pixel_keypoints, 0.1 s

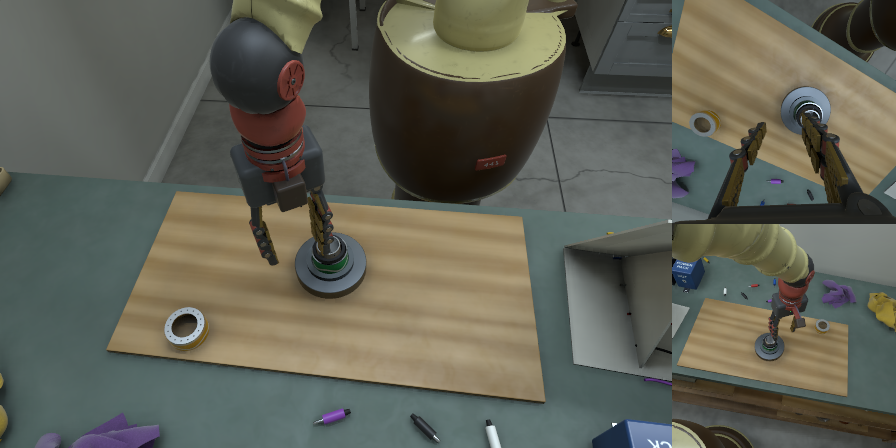R -55 26 640, 5 60 80, 92 -33 19, 58. Camera 633, -5 -60 -80

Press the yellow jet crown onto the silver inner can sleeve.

R402473484388574484453539489
